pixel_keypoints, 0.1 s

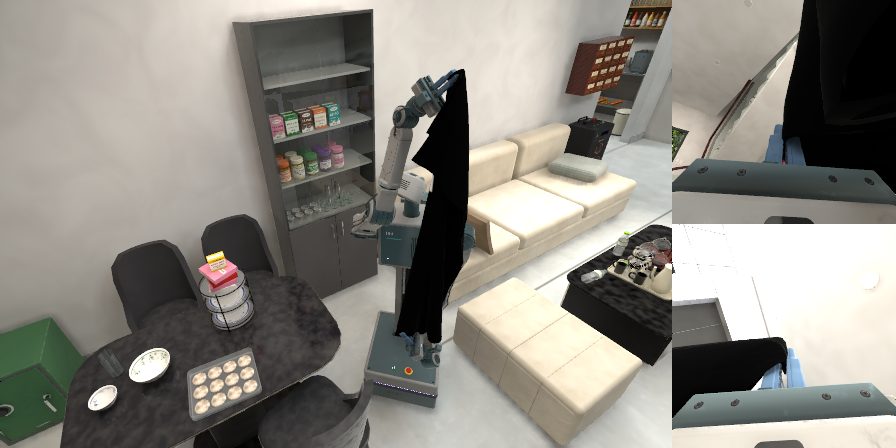R 326 -413 950, 46 -29 -84, -52 -86 1, 6. L 297 484 1503, -66 -68 -31, 20 -56 81, 3. Camera 2162, -8 -83 -55

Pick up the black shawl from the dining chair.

R586309493618278492613263492 L581682495566658492565660499
